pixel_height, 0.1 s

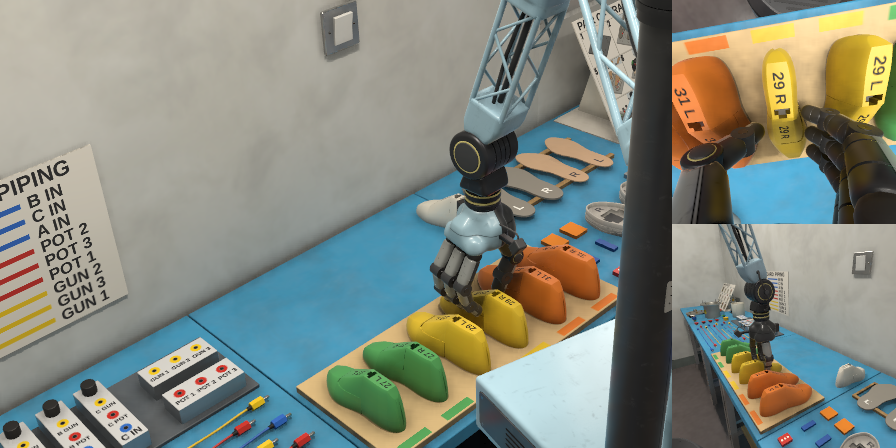R 164 991 1342, -3 100 -1, -88 -3 -48, 54, tips 0 -39 176, 30 30 178, 0 39 178, -30 44 178. Camera 1067, -5 53 85, 100 9 0

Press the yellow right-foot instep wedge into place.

R479289076500500500501t500500500i500500501m500500500r500500500
